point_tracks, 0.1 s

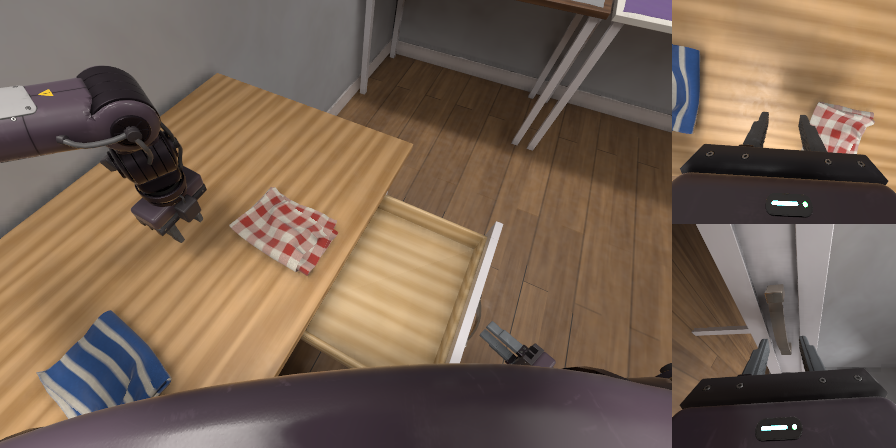R 359 252 727, -62 -59 52, -7 -62 -78, 43. L -290 4 607, -13 48 87, 46 -75 48, 43. Base. Head -6 57. Camera 1477, 0 -54 -84
0: (538.0, 374.5, 0.664)
1: (484.7, 335.5, 0.751)
2: (493.2, 326.2, 0.702)
10: (165.4, 189.9, 0.503)
11: (197.1, 213.1, 0.622)
12: (174.8, 237.4, 0.592)
base: (0.000, 0.000, 0.000)
head: (-0.099, 0.999)

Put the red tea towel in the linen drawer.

0: (549.8, 374.9, 0.631)
1: (492.9, 334.7, 0.721)
2: (502.2, 323.3, 0.674)
10: (165.4, 189.9, 0.503)
11: (197.2, 213.0, 0.622)
12: (174.9, 237.4, 0.592)
